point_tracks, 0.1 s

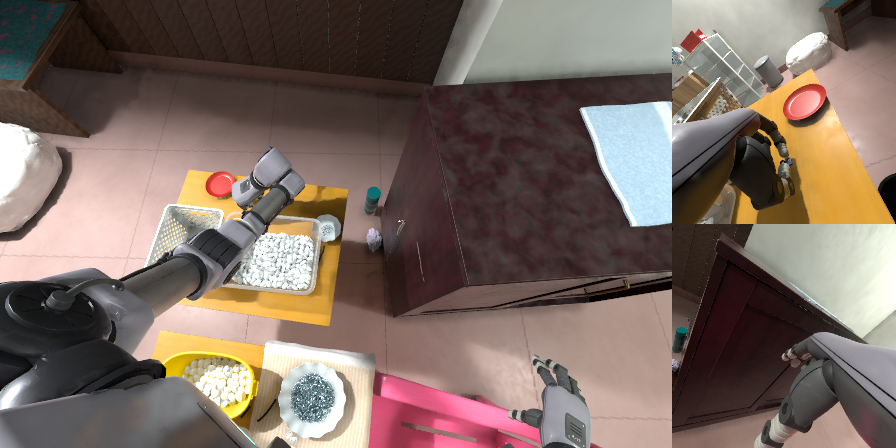R 379 326 608, 9 14 99, 53 -85 8, 96, tips 15 -12 123, 26 105 124, 5 106 125, -16 106 122, -40 102 103. L -268 -78 982, 0 37 93, 99 -15 6, 0, tips 15 -36 109, 22 -59 110, 5 -44 70, -11 -41 62, -27 -38 56. Base. Head 38 69. Camera 905, 0 -36 -93
0: (566.7, 416.9, 0.490)
1: (512.9, 414.2, 0.604)
2: (541.2, 362.1, 0.613)
3: (0.015, -0.012, 0.123)
4: (0.026, 0.105, 0.124)
5: (0.005, 0.106, 0.125)
6: (-0.016, 0.106, 0.122)
7: (-0.040, 0.102, 0.103)
10: (240.1, 179.8, 0.870)
11: (253.9, 198.0, 0.982)
12: (247.6, 198.9, 0.981)
13: (0.015, -0.036, 0.109)
14: (0.022, -0.059, 0.110)
15: (0.005, -0.044, 0.070)
16: (-0.011, -0.041, 0.062)
17: (-0.027, -0.038, 0.056)
base: (0.000, 0.000, 0.000)
head: (0.666, 1.200)

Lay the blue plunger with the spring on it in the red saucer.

0: (566.7, 416.9, 0.490)
1: (512.9, 414.2, 0.604)
2: (541.2, 362.1, 0.612)
10: (240.0, 179.5, 0.869)
11: (253.9, 197.7, 0.981)
12: (247.6, 198.7, 0.980)
13: (0.015, -0.038, 0.108)
14: (0.022, -0.057, 0.109)
